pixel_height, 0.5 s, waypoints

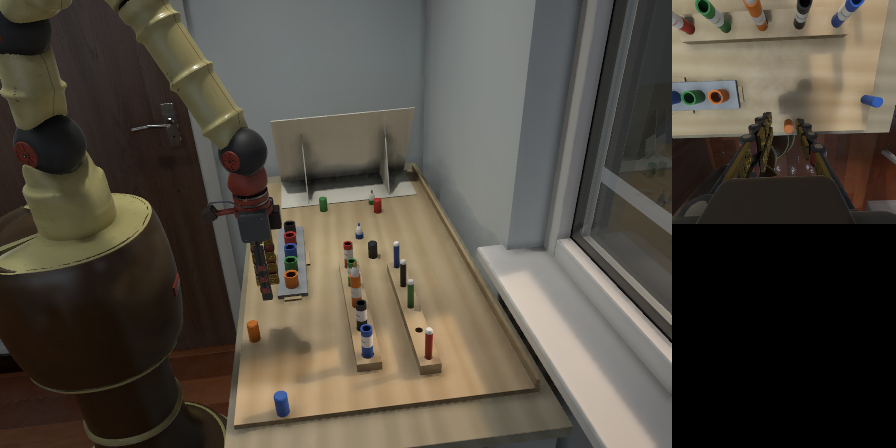R -177 588 814, 1 100 1, 10 1 -99, 38. Base. Camera 732, -3 49 87, 100 7 0

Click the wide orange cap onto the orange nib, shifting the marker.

R250312081500500501500 B500500500
